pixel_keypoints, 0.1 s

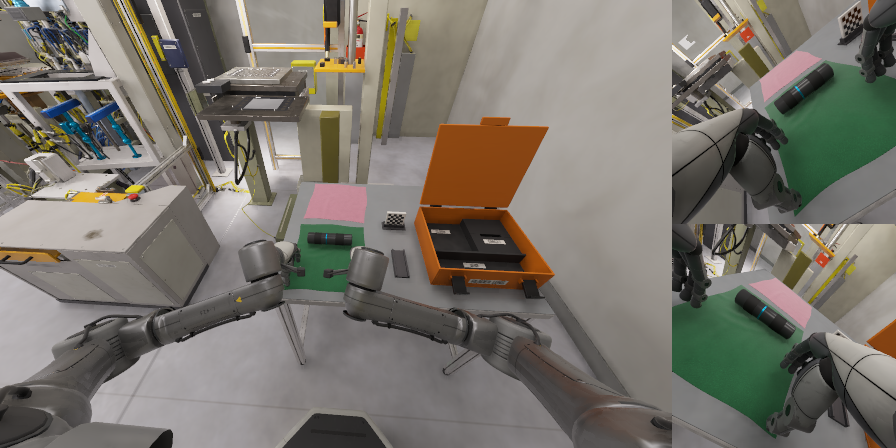R 63 157 692, 0 70 71, 9 -71 70, 72, tips 11 7 134, 25 95 136, 6 95 135, -11 96 131. L -137 145 704, 0 70 71, -9 71 -70, 72, tips 11 -7 134, 25 -95 136, 6 -95 135, -11 -95 131. Base. Camera 1449, 0 -71 -70

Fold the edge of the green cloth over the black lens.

R522540506519597500520556509t500500500i500500500m500499500r500500500 L450533506452591500459550509t500500500i500500500m500500500r500500500 B500500500
